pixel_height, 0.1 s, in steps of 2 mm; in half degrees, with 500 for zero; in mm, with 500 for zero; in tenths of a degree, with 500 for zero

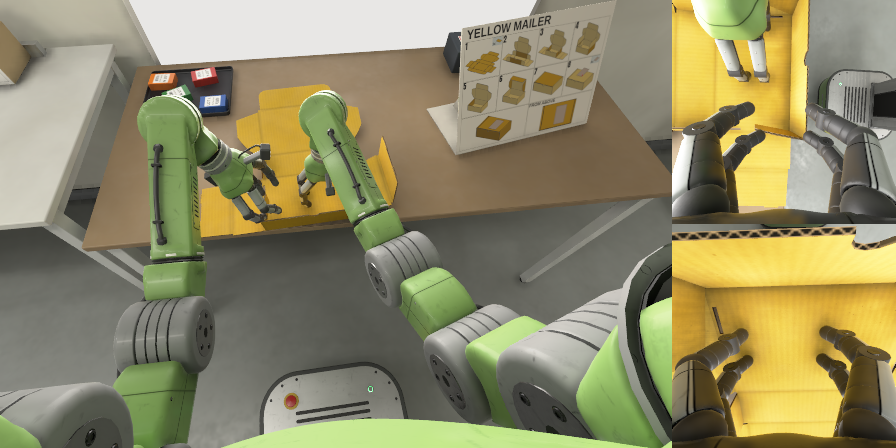R -23 668 470, 0 100 1, -99 0 -16, 79, tips 18 -47 146, 18 48 147, -18 48 147, -18 -47 147. L -145 582 395, 41 91 7, 16 0 -99, 56, tips 19 31 146, 18 -41 147, -18 -30 147, -18 32 146. Base. Camera 1425, 0 87 50, 100 0 0

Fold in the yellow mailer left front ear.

R327197372499500500502t500500500i500501502m500500500r500496501 L265188426501498487512t500506500i500494500m500493500r500505500 B500500500
